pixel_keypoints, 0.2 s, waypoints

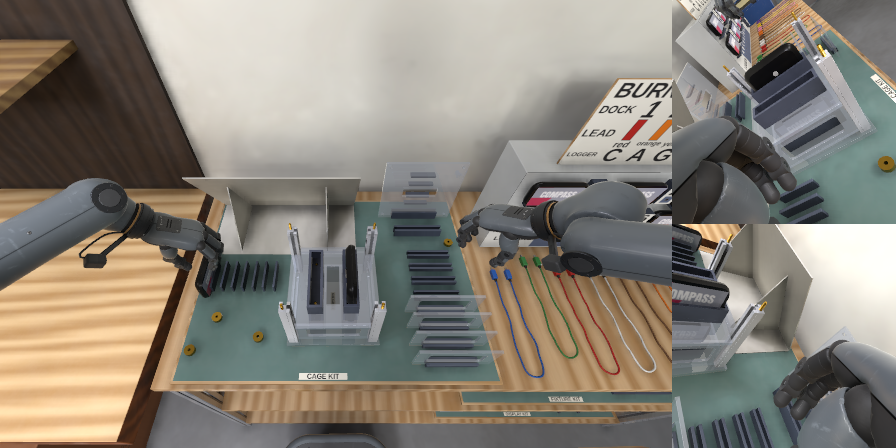R 287 52 616, 0 62 79, -65 -60 47, 50, tips 17 14 124, 27 80 124, 6 81 125, -16 80 121. L -289 83 654, 0 62 78, -98 15 -11, 34, tips 17 -22 124, 26 -72 124, 6 -72 125, -15 -72 121. Base. Head -1 52. Camera 776, 0 -62 -78

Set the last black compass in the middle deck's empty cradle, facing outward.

R668479500657552502628522498t500499500i500501500r500500500 L339506507351561505374552507t500500500i500500500m500500500r500500500 B500500500
